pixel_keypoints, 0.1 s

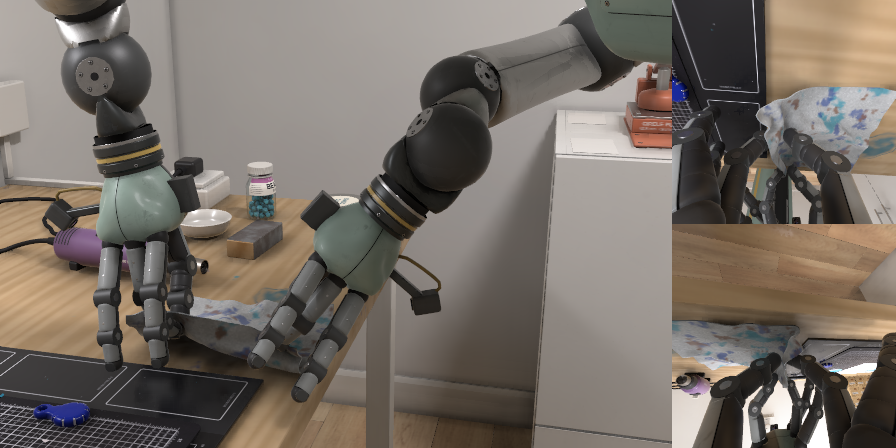R -55 102 765, -66 73 19, 3 28 -96, 3, tips 0 -12 145, 23 103 129, 0 8 147, -23 103 129. L -153 88 777, 21 95 24, 26 -29 92, 0, tips 0 8 145, 23 -77 145, 0 -7 148, -23 -78 145. Camera 366, -1 -95 -31

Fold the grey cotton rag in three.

R528521500445654498444666503t500500500i500500500m500500500r500500500 L306457500t500477486i500499500m500536476r500499500
